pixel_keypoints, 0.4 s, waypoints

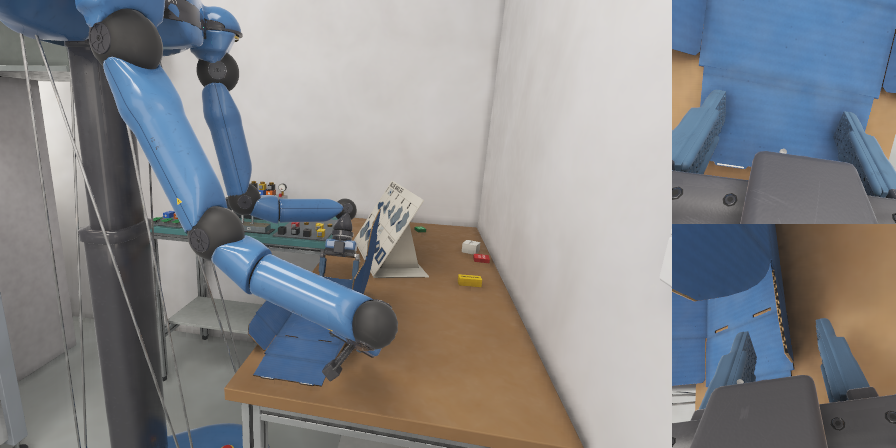R 27 239 851, -15 35 92, 87 49 -4, 53. L 6 173 1274, -11 98 -17, -98 -8 18, 94. Base. Camera 507, 3 -97 -25

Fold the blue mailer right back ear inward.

R519662551500663544516677545 L505527500483580500519585500 B500500500
